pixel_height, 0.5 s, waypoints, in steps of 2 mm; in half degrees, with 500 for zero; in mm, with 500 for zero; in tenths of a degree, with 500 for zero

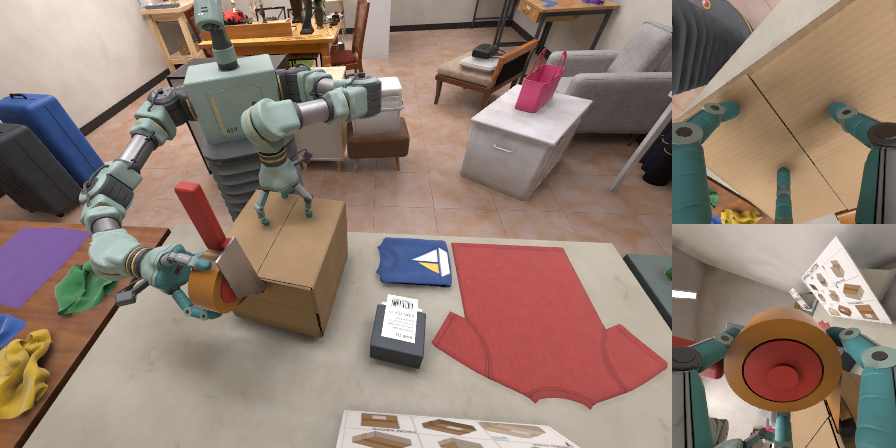R -238 432 304, 96 0 -27, 6 98 20, 99, tips 0 -59 146, 50 28 147, -49 27 146. L -165 514 572, -1 100 0, 95 1 -31, 107, tips 0 61 146, 54 -30 146, -53 -31 146. Base. Camera 1561, -5 71 70, 100 7 0

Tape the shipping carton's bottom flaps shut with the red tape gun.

R220270571499499500485t502532496i459481490m526468491 L286210520501500500501t500501500i500499500m499499500 B500500500
